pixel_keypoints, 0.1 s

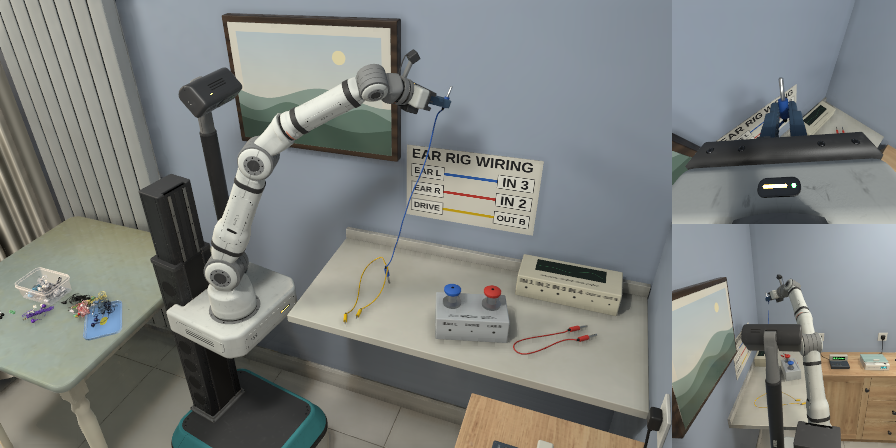R 278 -316 1444, 85 9 51, 42 46 -78, 13. Base. Camera 1144, -6 -85 -53

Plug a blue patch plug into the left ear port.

R575308499611319492615322498
